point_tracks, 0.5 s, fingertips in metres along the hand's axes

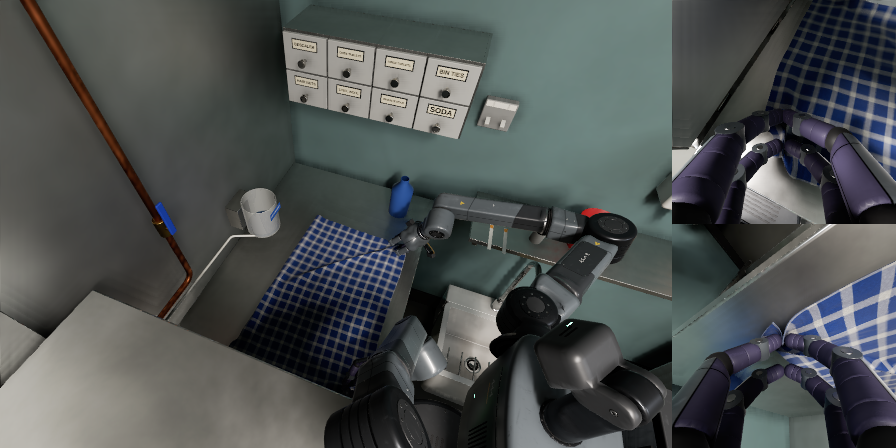R 240 75 1304, -31 28 91, -78 48 -41, 2, tips 22 -11 174, 22 11 174, -22 9 174, -22 -9 174. L 48 458 970, -63 52 58, -2 -76 65, 0, tips 22 5 177, 22 -7 178, -22 -9 176, -22 10 177. Camera 1078, 1 -64 -77
0: (414.2, 234.9, 1.195)
1: (399.9, 241.2, 1.309)
2: (395.9, 244.1, 1.300)
3 thumb: (0.022, -0.011, 0.174)
4 index: (0.022, 0.011, 0.174)
5 middle: (-0.022, 0.009, 0.174)
6 ring: (-0.022, -0.009, 0.174)
10: (381.8, 373.5, 0.900)
11: (351.7, 380.7, 0.977)
12: (352.1, 388.3, 0.964)
13 thumb: (0.022, 0.005, 0.177)
14 index: (0.022, -0.007, 0.178)
15 middle: (-0.022, -0.009, 0.176)
16 ring: (-0.022, 0.010, 0.177)

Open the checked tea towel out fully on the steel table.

0: (414.3, 234.7, 1.194)
1: (403.6, 238.4, 1.316)
2: (392.2, 246.6, 1.291)
3 thumb: (0.022, -0.031, 0.176)
4 index: (0.022, 0.029, 0.176)
5 middle: (-0.022, 0.028, 0.176)
6 ring: (-0.022, -0.027, 0.176)
10: (383.1, 369.8, 0.906)
11: (353.1, 377.2, 0.983)
12: (353.5, 384.7, 0.970)
13 thumb: (0.022, -0.021, 0.162)
14 index: (0.022, 0.032, 0.154)
15 middle: (-0.022, 0.026, 0.156)
16 ring: (-0.022, -0.027, 0.155)
